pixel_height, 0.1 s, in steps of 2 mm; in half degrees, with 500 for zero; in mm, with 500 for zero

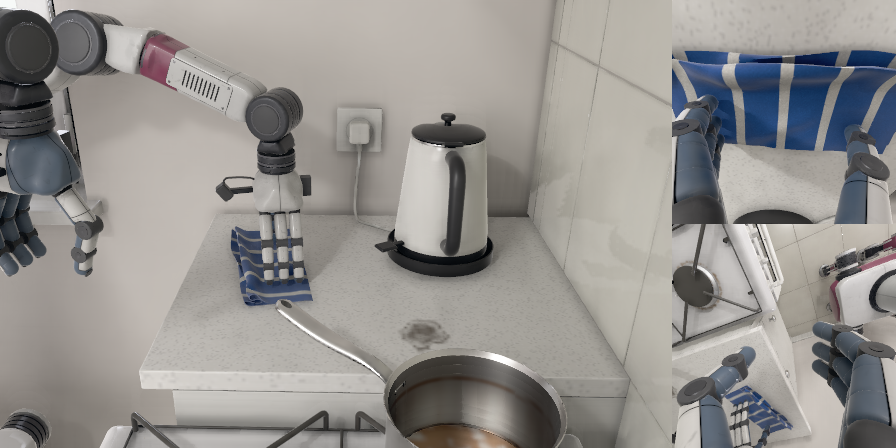R -320 334 641, 0 100 0, -96 0 29, 60, tips 0 -40 145, 23 38 147, 0 38 147, -23 38 147. L -92 483 945, 0 100 -1, -17 1 99, 126, tips 0 76 145, 23 -74 146, 0 -74 147, -23 -74 147. Camera 1416, 0 41 91, 100 0 0

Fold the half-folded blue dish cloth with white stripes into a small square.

R051256541500500500501t500501500i500500500m500500500r500499500 L279254464t500501500i500500500m500500499r500501499
